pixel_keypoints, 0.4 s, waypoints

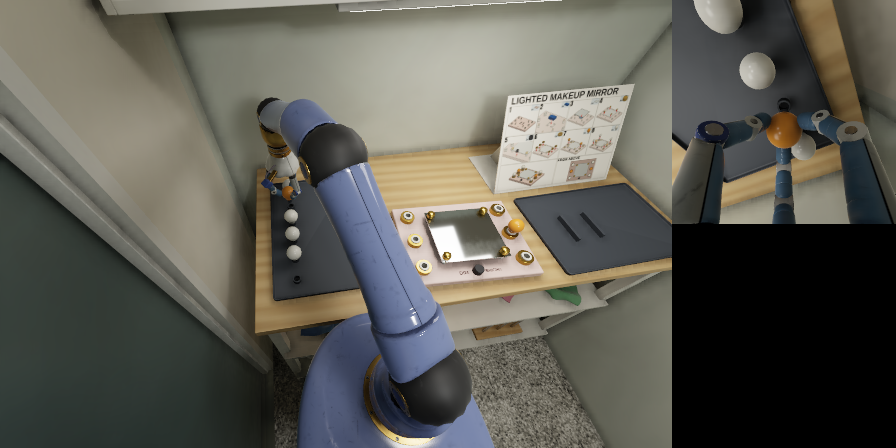R -144 -99 850, 0 60 80, -66 -61 45, 32, tips 0 -24 146, 21 12 146, -21 12 146. Base. Camera 706, 0 -60 -80

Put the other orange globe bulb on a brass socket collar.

R445400493455452498447442490t500513495i483491492m518490491 B500500500
